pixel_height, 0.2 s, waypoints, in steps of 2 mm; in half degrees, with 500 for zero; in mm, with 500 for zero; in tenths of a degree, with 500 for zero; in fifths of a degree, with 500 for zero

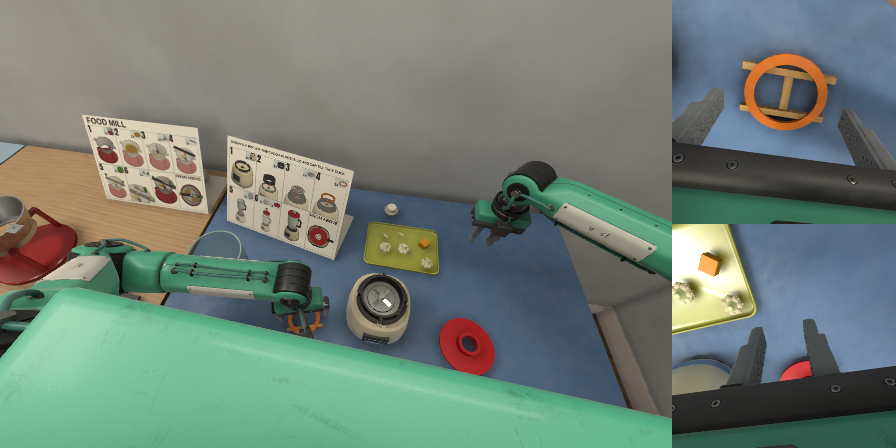R 385 587 368, 0 100 0, 97 0 -24, 36. L -90 716 210, 0 100 -1, -99 0 -13, 110. Base. Head 12 54. Camera 1568, 0 82 58, 100 0 0

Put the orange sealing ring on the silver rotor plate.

L302313423 B500500500 E501500
